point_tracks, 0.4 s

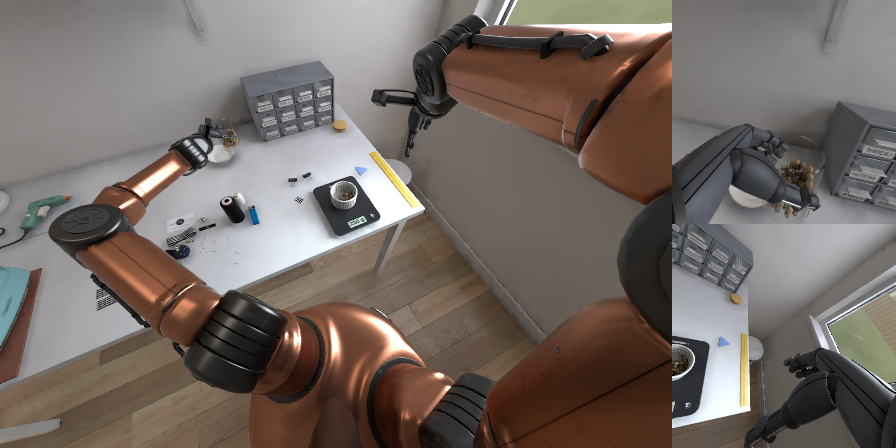R 166 -188 497, 0 53 85, 34 -80 50, 81, tips 13 -10 103, 18 89 104, 3 90 105, -11 90 102. L -388 -320 793, 50 -34 80, 81 52 -28, 59, tips 14 1 106, 16 -71 106, 3 -71 106, -11 -68 102. Camera 652, 0 -53 -85
0: (430.8, 77.9, 0.395)
1: (407.0, 151.5, 0.472)
2: (415.0, 123.3, 0.522)
3: (0.013, -0.010, 0.103)
4: (0.018, 0.089, 0.104)
5: (0.003, 0.090, 0.105)
6: (-0.011, 0.090, 0.102)
10: (188.6, 131.9, 0.698)
11: (231.1, 135.8, 0.782)
12: (215.9, 126.5, 0.804)
13: (0.014, 0.001, 0.106)
14: (0.016, -0.071, 0.106)
15: (0.003, -0.071, 0.106)
16: (-0.011, -0.068, 0.102)

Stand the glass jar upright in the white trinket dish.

0: (431.1, 77.7, 0.395)
1: (407.2, 151.4, 0.472)
2: (415.2, 123.2, 0.522)
10: (178.2, 130.7, 0.713)
11: (217.9, 132.1, 0.805)
12: (204.2, 125.9, 0.819)
13: (0.013, -0.031, 0.105)
14: (0.016, -0.058, 0.105)
15: (0.004, -0.056, 0.103)
16: (-0.011, -0.063, 0.101)
